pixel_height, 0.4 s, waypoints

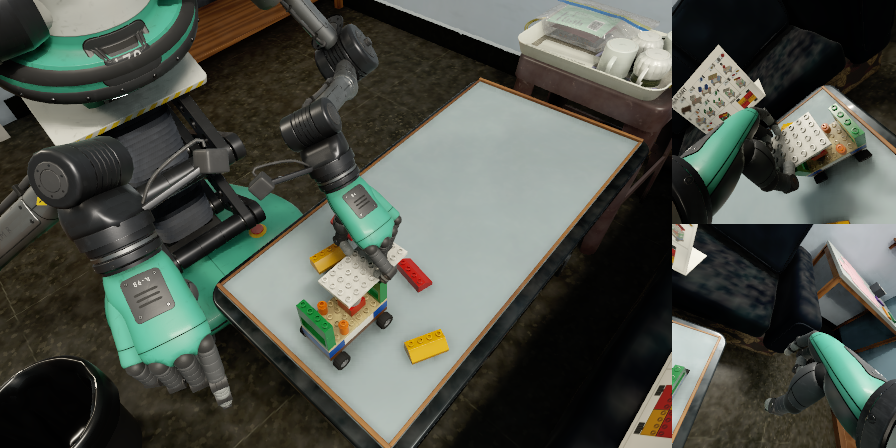R -170 438 201, 0 100 -1, 49 0 -87, 53, tips 15 0 124, 15 93 125, 6 43 74, -10 40 66, -21 39 60. L -5 555 395, -1 100 0, -67 0 74, 29, tips 17 -17 109, 16 -78 109, 6 -45 62, -10 -43 56, -22 -42 51. Camera 699, -6 76 65, 100 8 0

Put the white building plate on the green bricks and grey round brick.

R207359261500500500501m500500500r500500500l500500500 L354271141500500500485t500481494i503519493m500500500r500500501l500500500
